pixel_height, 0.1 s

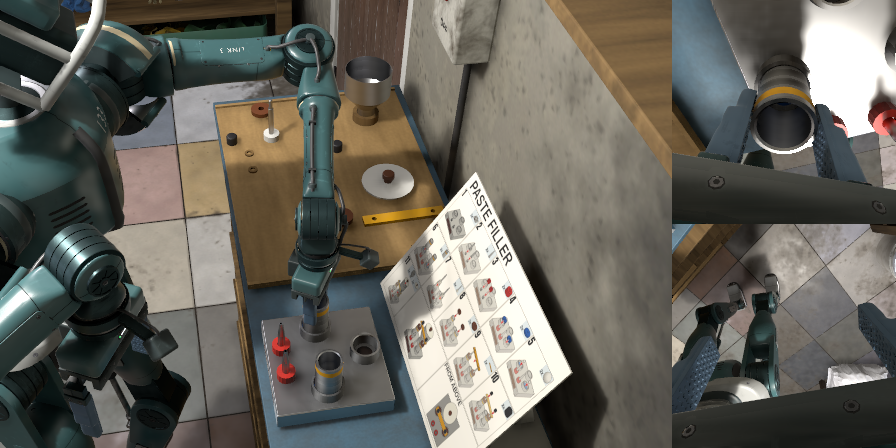R -227 837 567, 0 100 0, -30 0 -95, 110. L 1 1122 922, 0 100 0, -33 0 -94, 43. Base. Camera 1227, 2 71 71, 100 -3 0

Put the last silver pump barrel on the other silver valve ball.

R117383389 L315306102500500500490 B500500500
